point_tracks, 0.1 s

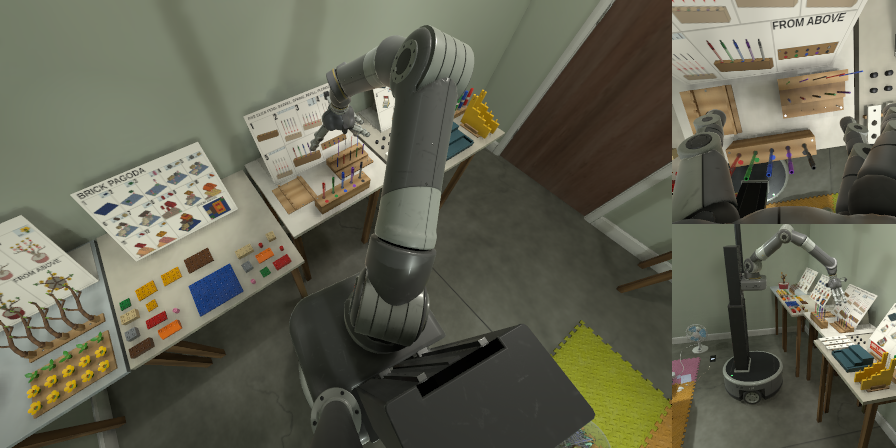R -3 -332 1012, -8 27 96, 91 -36 18, 152, tips 0 -92 176, 30 124 157, 0 90 178, -30 124 157. Base. Head -25 60. Camera 1692, 0 -50 -87
0: (336.9, 117.9, 0.897)
1: (313.8, 145.0, 0.996)
2: (354.0, 131.7, 1.028)
3: (0.000, -0.092, 0.176)
4: (0.030, 0.124, 0.157)
5: (0.000, 0.090, 0.178)
6: (-0.030, 0.124, 0.157)
base: (0.000, 0.000, 0.000)
head: (-0.436, 1.046)

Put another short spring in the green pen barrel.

0: (335.5, 116.1, 0.907)
1: (311.0, 141.4, 1.005)
2: (350.3, 128.0, 1.042)
3: (0.000, -0.093, 0.176)
4: (0.030, 0.125, 0.156)
5: (0.000, 0.091, 0.178)
